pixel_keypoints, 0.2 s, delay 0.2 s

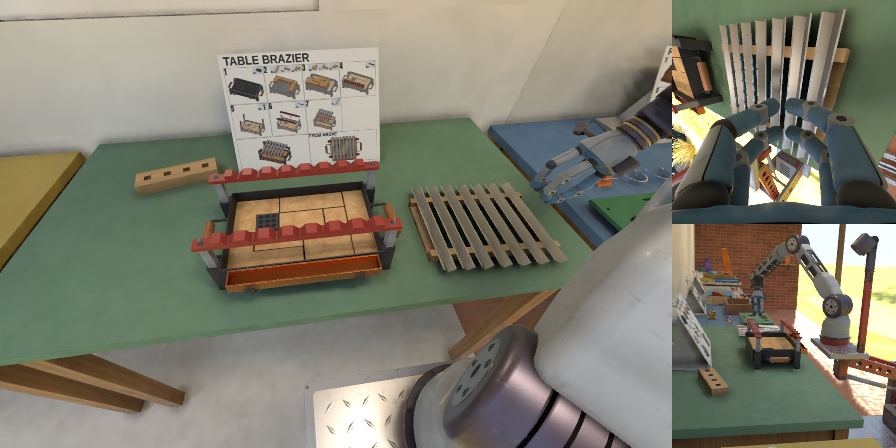R 456 -73 589, -59 57 58, 79 25 55, 5, tips 18 -11 145, 18 9 145, -18 9 145, -18 -9 145. Base. Camera 503, 0 -65 -76

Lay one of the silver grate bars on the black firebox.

R767423571704470558709478560t500498501i500503502m500504501r500496501 B500500500
